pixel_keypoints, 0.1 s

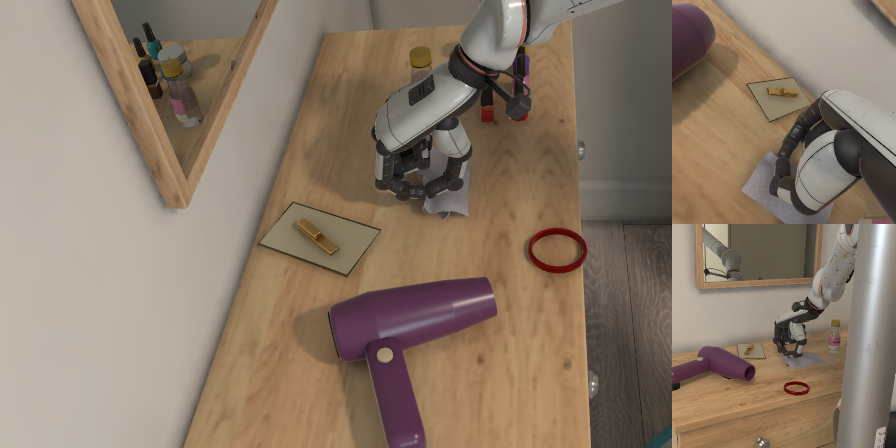R 123 -40 1072, 18 70 70, -98 12 13, 0, tips 25 55 155, 28 72 156, 9 64 89, -14 61 80, -31 59 72. Camera 1664, -17 -69 -70

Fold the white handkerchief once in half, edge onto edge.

R569361496585460497571461498t500508496i501495497m500500500r500501500l501500500
